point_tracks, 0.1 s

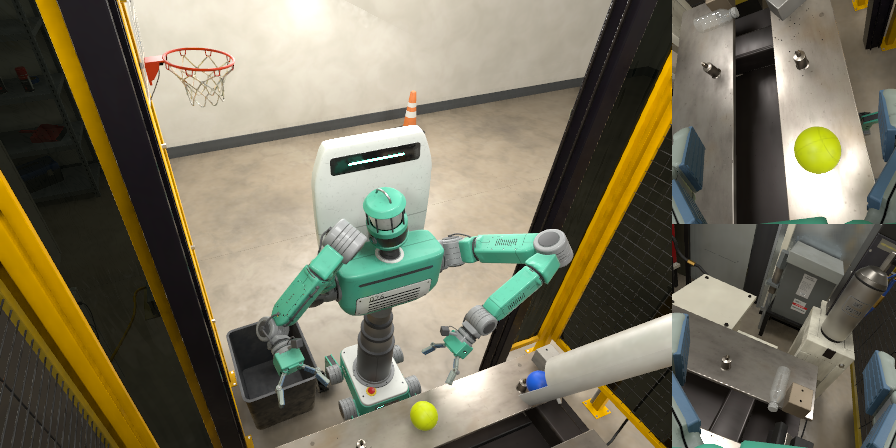R -81 462 1173, 49 70 -52, -85 23 -48, 116. L 322 469 1420, -66 74 10, -39 -46 80, 116. Base. Camera 1591, 0 -78 -63
0: (285.8, 356.2, 1.235)
1: (326.6, 384.2, 1.206)
2: (282.1, 405.6, 1.141)
10: (459.5, 340.8, 1.408)
11: (422.4, 352.6, 1.474)
12: (446.3, 382.8, 1.365)
base: (0.000, 0.000, 0.000)

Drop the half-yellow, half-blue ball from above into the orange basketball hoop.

0: (285.6, 356.4, 1.235)
1: (326.4, 384.3, 1.206)
2: (281.9, 405.8, 1.141)
10: (453.8, 349.4, 1.426)
11: (421.2, 362.1, 1.505)
12: (442.3, 391.9, 1.391)
